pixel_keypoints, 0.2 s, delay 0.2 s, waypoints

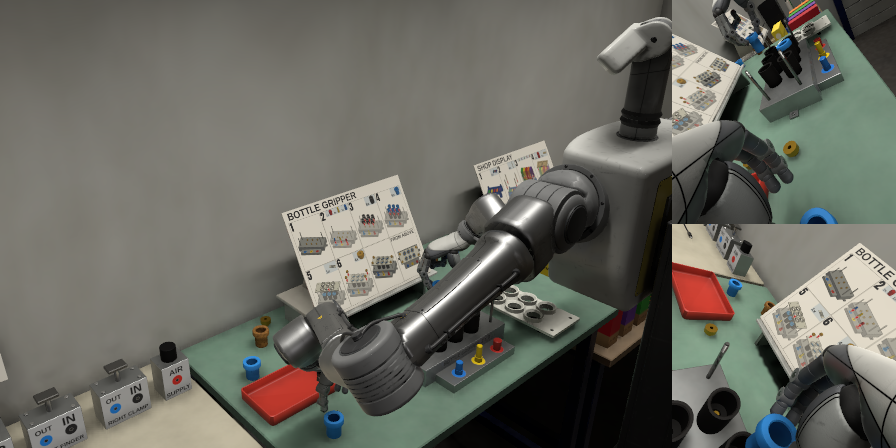R 263 153 1651, 0 90 43, -97 -10 22, 30, tips 15 26 134, 26 72 135, 7 72 135, -11 45 64. L -5 369 1385, 2 90 43, -47 39 -80, 54, tips 13 -16 134, 26 -86 136, 7 -86 136, -11 -44 71. Base. Camera 1016, -1 -91 -42

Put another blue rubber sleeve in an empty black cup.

R603529496608593497593591495t498505499i500499499m500497499r500500500 L495693497486780493502745499t500500501r500500500 B500500500
